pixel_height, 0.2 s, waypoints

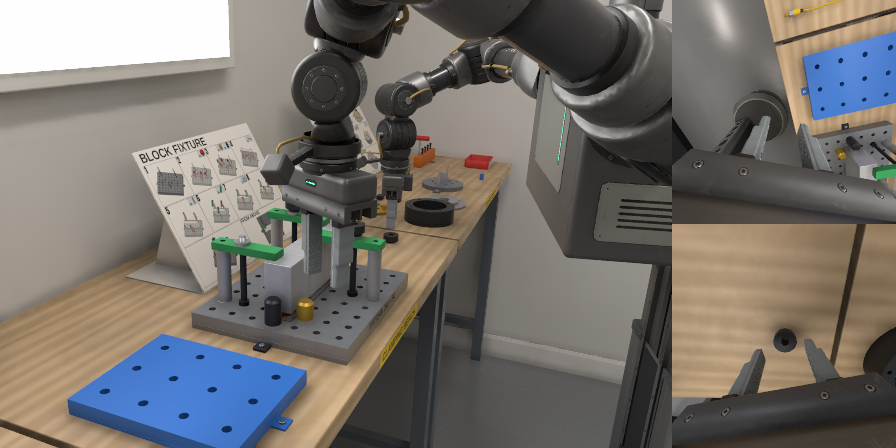R 146 455 1411, 0 100 1, 15 -1 99, 55. L -5 273 652, 0 100 0, -64 0 76, 39. Base. Camera 514, 1 32 95, 100 -3 0

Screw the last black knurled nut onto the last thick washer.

R391223048 L325268242500500500500 B500500500
